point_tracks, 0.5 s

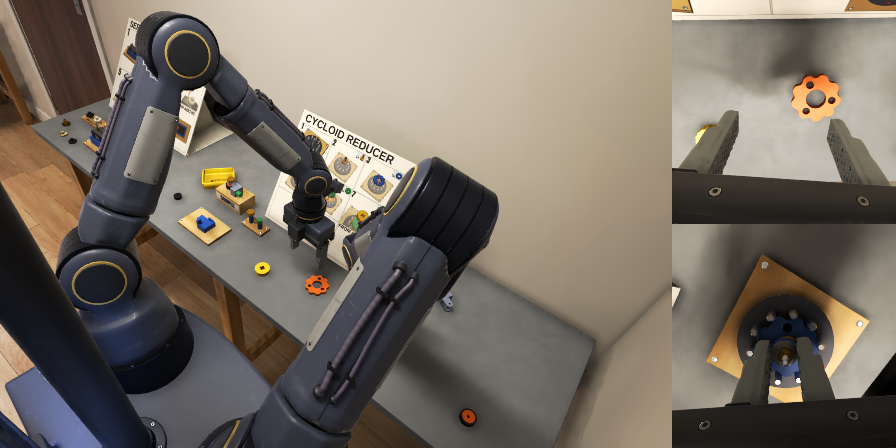R 75 205 889, 10 72 68, -6 69 -72, 21. L -64 66 965, -8 72 69, 71 52 -47, 72. Base. Camera 809, 8 -71 -70
0: (369.0, 285.9, 0.806)
1: (371.4, 313.9, 0.903)
2: (371.4, 330.7, 0.874)
10: (308.0, 213.0, 0.882)
11: (320.6, 264.1, 0.943)
12: (292.6, 241.2, 0.987)
base: (0.000, 0.000, 0.000)

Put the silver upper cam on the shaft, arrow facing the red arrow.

0: (369.0, 287.5, 0.810)
1: (371.4, 319.4, 0.899)
2: (371.4, 327.7, 0.884)
10: (308.0, 213.0, 0.882)
11: (320.6, 264.1, 0.943)
12: (292.6, 241.2, 0.986)
